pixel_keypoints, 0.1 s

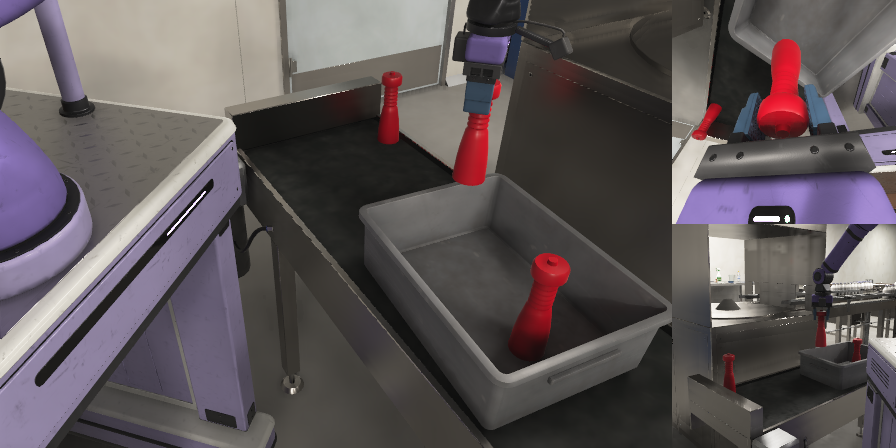R 222 -195 848, 0 80 60, -34 56 -75, 48. Camera 654, 0 -80 -60

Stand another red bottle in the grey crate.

R671210447658321448653346455
